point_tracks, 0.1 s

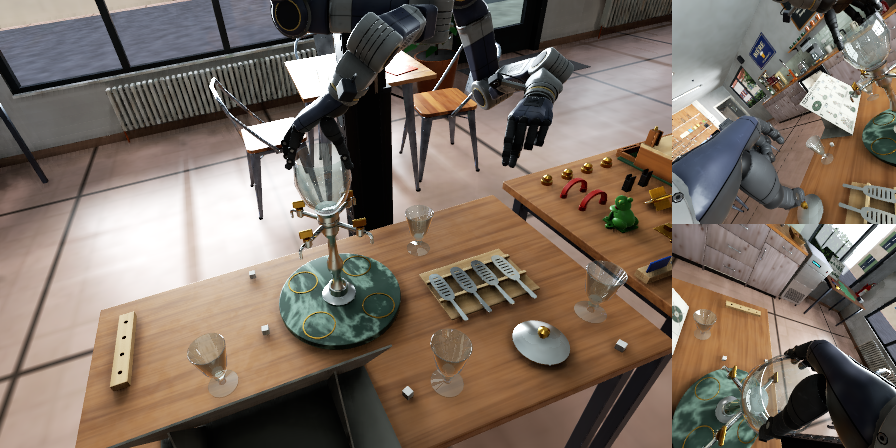R -33 -117 773, 10 79 60, -97 -5 23, 96, tips 15 -10 123, 22 107 124, 4 105 125, -12 103 122, -28 101 104. L 355 -130 826, -18 96 21, 52 -8 85, 48, tips 15 -4 124, 15 -89 125, 6 -43 74, -10 -40 66, -21 -39 59. Base. Camera 765, -10 -79 -61
0: (309.4, 100.7, 0.701)
1: (347.6, 162.4, 0.760)
2: (289.3, 161.2, 0.787)
3: (0.015, -0.010, 0.123)
4: (0.022, 0.107, 0.124)
5: (0.004, 0.105, 0.125)
6: (-0.012, 0.103, 0.122)
7: (-0.028, 0.101, 0.104)
10: (525.0, 99.3, 0.801)
11: (511.1, 160.2, 0.855)
12: (506.2, 158.5, 0.797)
13: (0.015, -0.004, 0.124)
14: (0.015, -0.089, 0.125)
15: (0.006, -0.043, 0.074)
16: (-0.010, -0.040, 0.066)
17: (-0.021, -0.039, 0.059)
base: (0.000, 0.000, 0.000)

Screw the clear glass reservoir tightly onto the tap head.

0: (308.9, 101.3, 0.703)
1: (342.7, 165.3, 0.756)
2: (293.2, 159.2, 0.794)
3: (0.019, -0.002, 0.125)
4: (0.020, 0.104, 0.124)
5: (0.003, 0.104, 0.125)
6: (-0.012, 0.102, 0.122)
7: (-0.028, 0.102, 0.103)
10: (524.9, 99.3, 0.801)
11: (511.0, 160.3, 0.855)
12: (506.0, 158.6, 0.797)
17: (-0.021, -0.039, 0.060)
